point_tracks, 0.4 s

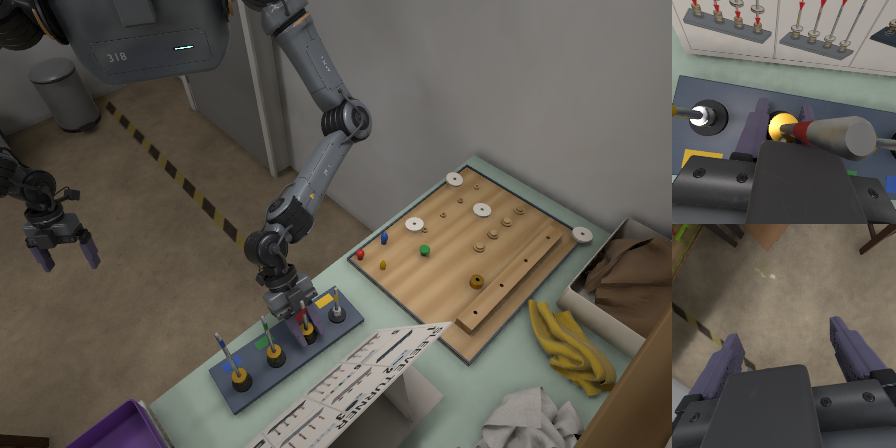R -609 90 981, 4 81 58, -100 7 -3, 94. L -55 230 895, 40 88 28, -80 48 -37, 33. Base. Camera 1632, -2 -64 -77
0: (48.1, 219.5, 0.911)
1: (95.7, 260.2, 0.983)
2: (45.5, 263.8, 0.980)
10: (284.2, 284.9, 0.862)
11: (298.4, 339.8, 0.886)
12: (318.9, 325.4, 0.905)
base: (0.000, 0.000, 0.000)

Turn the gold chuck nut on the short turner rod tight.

0: (48.8, 219.3, 0.912)
1: (96.4, 260.0, 0.984)
2: (46.2, 263.6, 0.980)
10: (278.6, 277.5, 0.872)
11: (294.3, 331.8, 0.896)
12: (314.9, 316.0, 0.918)
